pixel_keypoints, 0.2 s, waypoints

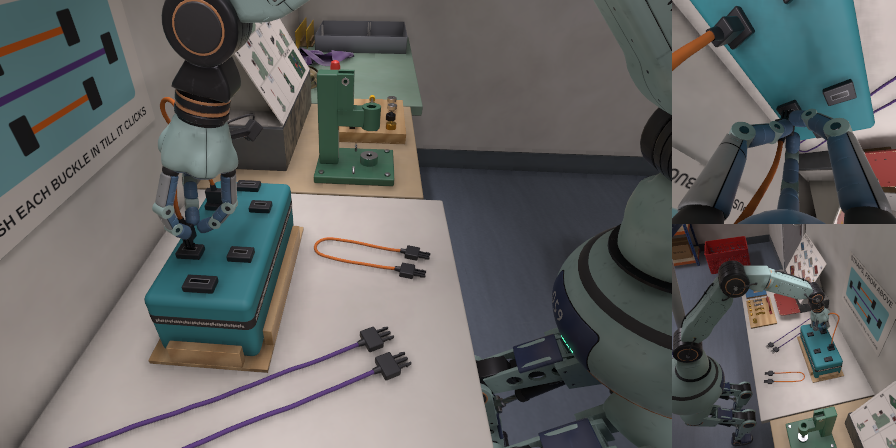R -194 -6 551, -27 78 56, 41 62 -67, 12, tips 0 3 140, 13 8 146, -12 20 145. Base. Camera 499, 0 -80 -61

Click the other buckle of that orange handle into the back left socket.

R365375506356487499359501513t500514489i501500500m513478489 B500500500
